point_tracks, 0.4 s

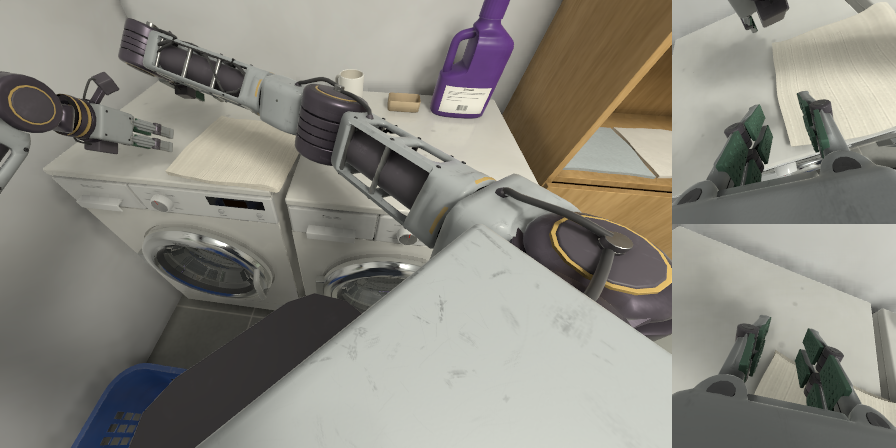R -354 -373 717, 4 -18 98, 100 4 -3, 45. L -406 -192 572, 14 -12 98, 98 16 -12, 45. Camera 423, 0 -63 -78
0: (181.1, 72.3, 0.599)
1: (196.7, 89.1, 0.718)
2: (219.4, 89.7, 0.716)
10: (96.2, 122.3, 0.454)
11: (166.0, 138.5, 0.569)
12: (140.0, 134.9, 0.576)

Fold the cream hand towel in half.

0: (179.8, 69.4, 0.593)
1: (195.8, 86.9, 0.712)
2: (218.8, 87.5, 0.710)
10: (94.0, 119.7, 0.450)
11: (165.0, 136.1, 0.564)
12: (138.8, 132.6, 0.572)
